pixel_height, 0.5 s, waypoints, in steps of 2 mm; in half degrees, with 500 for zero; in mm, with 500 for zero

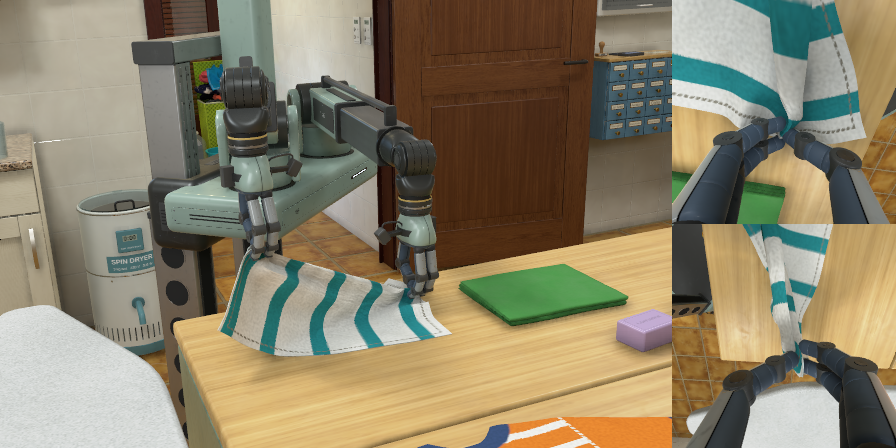R -142 375 1102, 0 100 0, 47 0 -89, 0, tips 0 7 141, 12 24 146, -12 24 146. L 123 527 1265, -1 100 0, -47 0 88, 0, tips 0 7 142, 12 -6 145, -12 -6 145. Camera 1404, -1 30 95, 100 4 0

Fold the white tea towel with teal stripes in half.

R255250510t500513491i500486496m500485495 L414288438500500500533t500527503i500475501m500475501
